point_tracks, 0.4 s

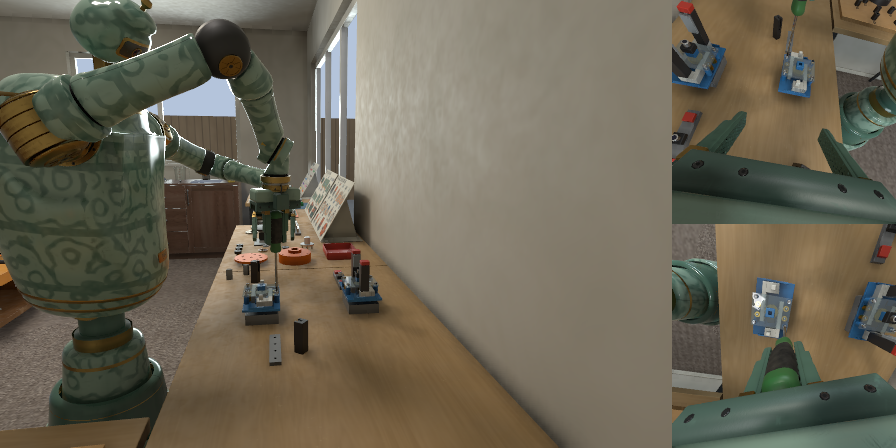R -146 34 983, -3 97 22, 86 -9 50, 29. L -186 36 1218, 7 83 -55, -99 1 -11, 100. Base. Camera 1216, 1 -98 -20
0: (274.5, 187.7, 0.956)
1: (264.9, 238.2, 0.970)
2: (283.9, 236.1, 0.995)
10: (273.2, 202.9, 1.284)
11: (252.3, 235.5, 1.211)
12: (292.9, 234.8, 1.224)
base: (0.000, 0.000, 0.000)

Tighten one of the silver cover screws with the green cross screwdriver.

0: (274.0, 181.2, 0.955)
1: (270.4, 231.5, 0.974)
2: (276.7, 230.2, 0.989)
10: (273.2, 202.8, 1.284)
11: (252.3, 235.5, 1.211)
12: (292.9, 234.8, 1.224)
